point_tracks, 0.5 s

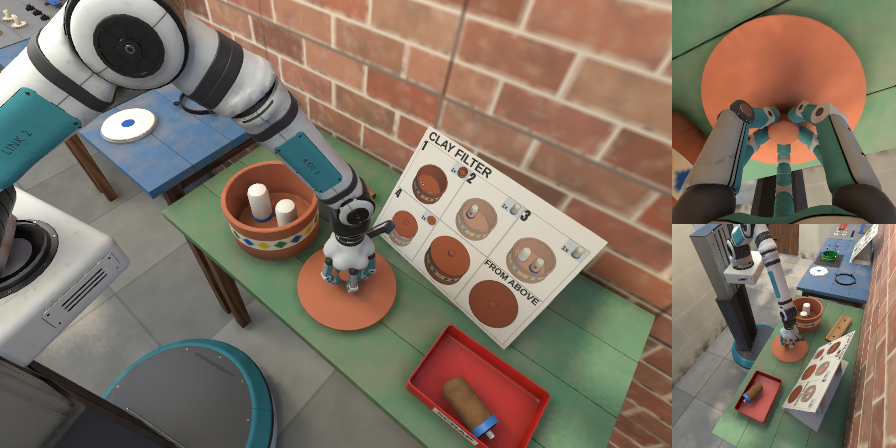R 27 116 871, 0 62 78, -43 70 -56, 31, tips 0 -22 146, 21 -7 146, 13 19 146, -14 20 146, -23 -8 146. Base. Camera 805, 0 -62 -78
0: (348.4, 242.9, 0.777)
1: (351.4, 265.2, 0.885)
2: (342.1, 282.4, 0.856)
3: (0.000, -0.022, 0.146)
4: (0.021, -0.007, 0.146)
5: (0.013, 0.019, 0.146)
6: (-0.014, 0.020, 0.146)
7: (-0.023, -0.008, 0.146)
base: (0.000, 0.000, 0.000)

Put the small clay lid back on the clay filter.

0: (349.1, 235.6, 0.755)
1: (350.9, 261.8, 0.858)
2: (344.2, 274.2, 0.838)
3: (0.000, 0.003, 0.130)
4: (-0.012, 0.004, 0.121)
5: (-0.007, -0.010, 0.122)
6: (0.007, -0.010, 0.122)
7: (0.010, 0.003, 0.122)
